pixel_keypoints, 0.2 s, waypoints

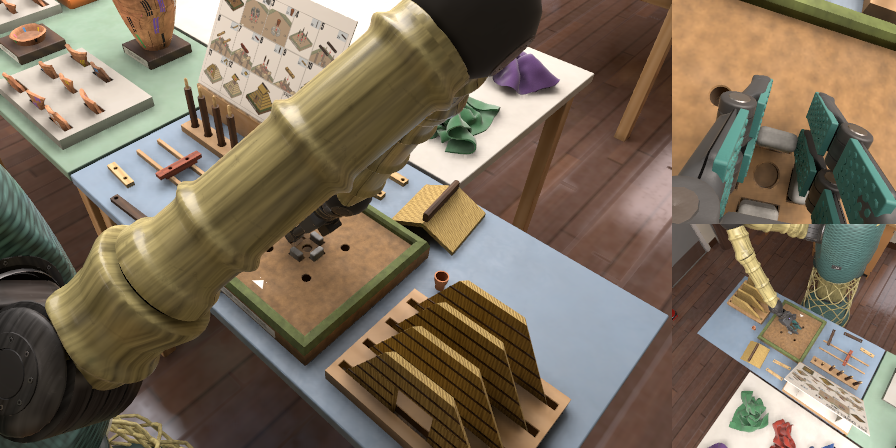R -83 0 1154, -44 24 86, 70 -51 50, 29. Base. Camera 877, 0 -70 -72

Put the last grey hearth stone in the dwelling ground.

R483476504451508506466492502 B500500500
